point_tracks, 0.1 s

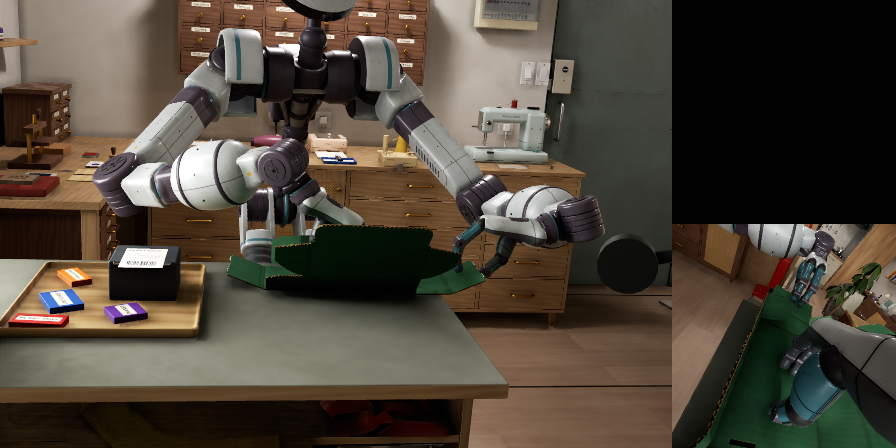R 9 93 1595, -2 97 24, 99 4 -10, 55, tips 21 21 153, 30 96 155, 6 96 154. L 275 92 1610, -60 78 16, 80 57 20, 27, tips 21 -32 153, 30 -81 154, 6 -79 155. Base. Camera 1361, 6 -97 -24
0: (340.6, 211.5, 1.566)
1: (321.7, 267.1, 1.599)
2: (357.5, 268.8, 1.591)
3: (0.021, 0.021, 0.153)
4: (0.030, 0.096, 0.155)
5: (0.006, 0.096, 0.154)
10: (502.8, 222.1, 1.591)
11: (474.9, 273.3, 1.615)
12: (457.6, 260.6, 1.606)
13: (0.021, -0.032, 0.153)
14: (0.030, -0.081, 0.154)
15: (0.006, -0.079, 0.155)
base: (0.000, 0.000, 0.000)

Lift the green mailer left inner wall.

0: (339.0, 216.3, 1.569)
1: (320.4, 272.0, 1.602)
2: (357.7, 273.2, 1.593)
3: (0.022, 0.017, 0.154)
10: (502.9, 222.8, 1.590)
11: (474.3, 273.5, 1.614)
12: (458.3, 261.8, 1.605)
13: (0.021, -0.031, 0.153)
14: (0.030, -0.077, 0.154)
15: (0.006, -0.074, 0.155)
